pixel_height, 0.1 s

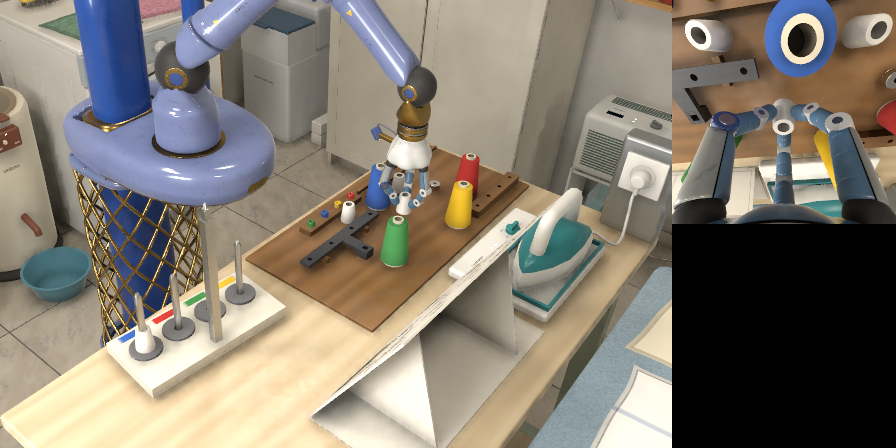R 174 846 1247, 0 100 0, 97 0 26, 21, tips 0 -18 146, 15 9 146, -17 10 146. Base. Camera 916, 2 59 80, 100 -4 0

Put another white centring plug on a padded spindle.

R389192093500500500485t500508496i489494494m511494495 B500500500
